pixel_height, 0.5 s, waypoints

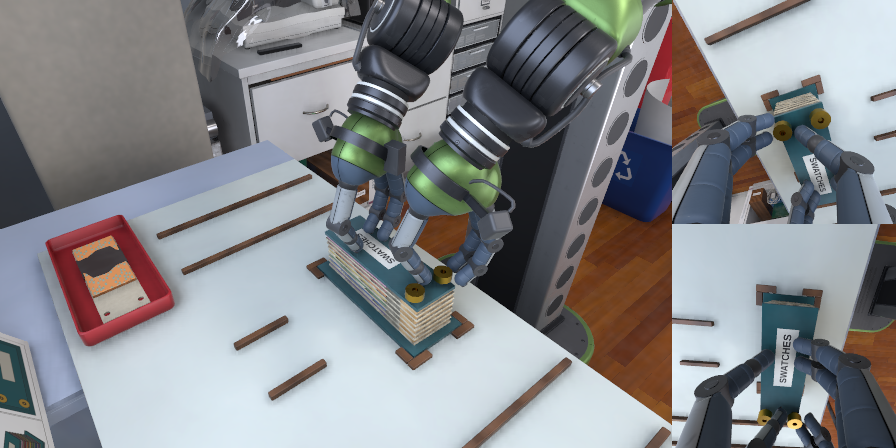R 26 351 449, 0 100 0, 69 0 72, 20, tips 0 -19 145, 12 18 146, -12 18 146. L 105 350 380, 1 100 1, -98 2 -20, 23, tips 0 20 145, 12 -19 147, -12 -20 147. Base. Camera 446, -2 60 80, 100 3 0

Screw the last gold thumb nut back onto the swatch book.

R366233092500500500502t500500501i500503502m500500500 L441269096500500500477t500492499i500509499m500509499 B500500500
